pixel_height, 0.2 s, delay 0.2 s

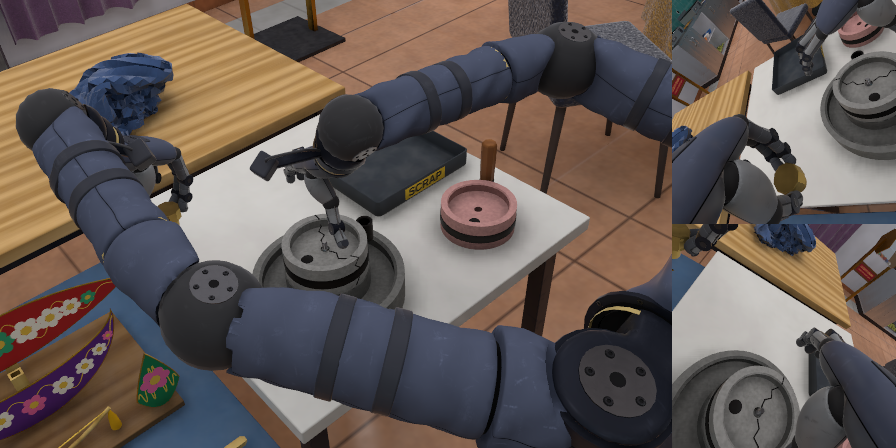R -73 615 749, 0 100 0, -42 0 91, 96, tips 15 -36 107, 21 130 107, 4 130 108, -12 131 105, -31 125 83. L -272 573 728, 0 100 0, -49 0 -87, 25, tips 14 -25 124, 24 -65 125, 7 -66 125, -10 -43 56, -22 -42 51. Camera 785, -5 65 76, 100 8 0

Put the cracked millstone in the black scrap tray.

R318218163t500500499i500500500m500499500r500500500l500499501 L167208213500500500485t502480494i499512496m499509497r500500500l500500500
